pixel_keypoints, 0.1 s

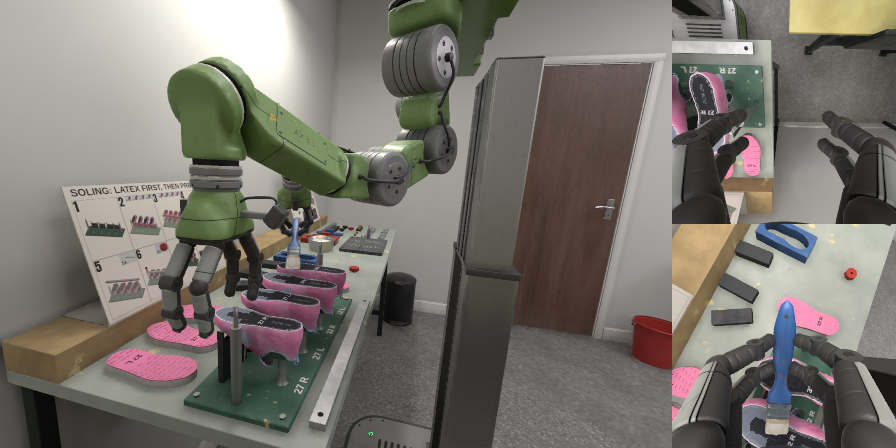R -120 13 914, -6 78 63, 99 -6 16, 17, tips 19 -16 146, 18 17 146, -18 12 146, -18 -18 146. L -151 105 401, -5 98 19, -25 17 -95, 84, tips 18 50 146, 18 -50 146, -18 -51 146, -18 50 146. Base. Camera 1219, 5 -98 -18

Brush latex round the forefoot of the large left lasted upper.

R458454500455506501462505499t500529484i500461476m500463477r500535482 L381482500354649494406595505t500500500i500499500m500500500r500501500 B500500500
